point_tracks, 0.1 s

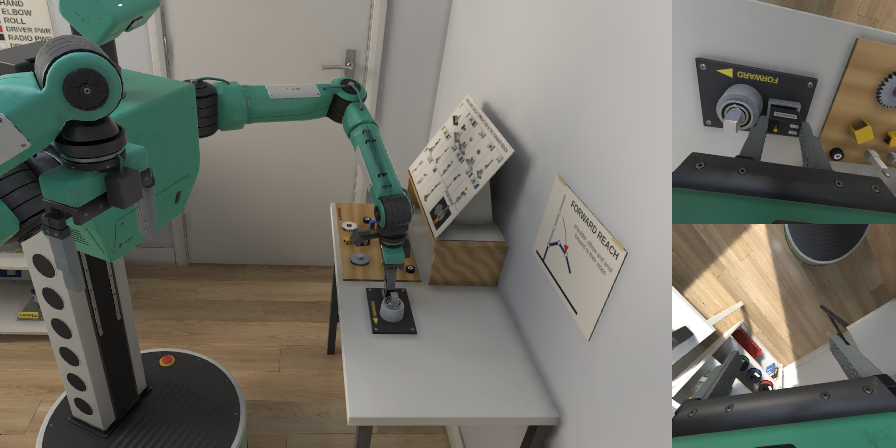R -265 34 630, -6 85 52, 39 -46 80, 110. L 138 140 1358, 1 82 58, -5 -57 82, 39. Base. Camera 903, 6 -85 -53
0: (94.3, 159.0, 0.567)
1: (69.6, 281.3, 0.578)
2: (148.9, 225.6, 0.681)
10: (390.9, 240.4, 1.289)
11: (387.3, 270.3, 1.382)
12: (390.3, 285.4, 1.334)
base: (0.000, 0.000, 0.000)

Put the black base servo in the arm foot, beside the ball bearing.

0: (94.5, 158.5, 0.567)
1: (69.7, 280.7, 0.578)
2: (149.0, 225.3, 0.682)
10: (390.8, 241.4, 1.291)
11: (387.5, 272.6, 1.379)
12: (390.0, 285.1, 1.339)
base: (0.000, 0.000, -0.001)
